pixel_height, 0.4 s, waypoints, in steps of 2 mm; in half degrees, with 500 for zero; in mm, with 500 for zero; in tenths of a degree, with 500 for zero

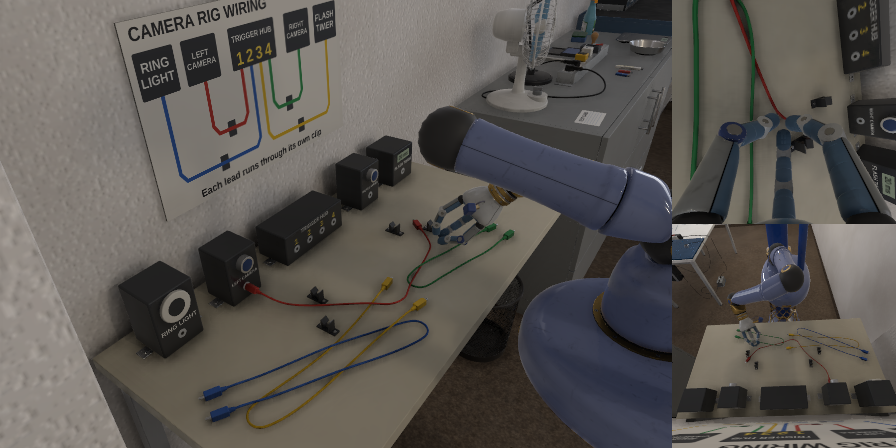R 207 642 949, -69 71 15, -16 -35 92, 10, tips 0 -15 148, 9 5 147, -12 6 148. Base. Camera 1456, -2 54 84, 100 5 0

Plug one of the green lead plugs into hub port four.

R441226416500500500496t500504498i500500500m502499499 B500500500
